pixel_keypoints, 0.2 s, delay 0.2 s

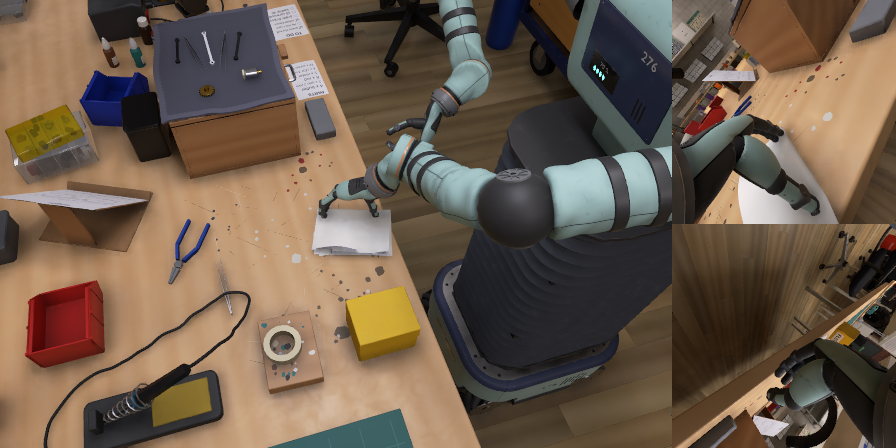R 121 -184 1121, -94 11 32, 4 98 -22, 15, tips 12 26 105, 18 54 105, 3 53 106. L 28 -24 1034, 0 56 83, 100 6 -3, 81, tips 13 10 103, 18 -89 104, 4 -90 105. Camera 1602, -1 -56 -83

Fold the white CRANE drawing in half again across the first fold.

R611358500t500499500i500500500m500499500 L515422511537486506490481507t500498500i500503501m500501500
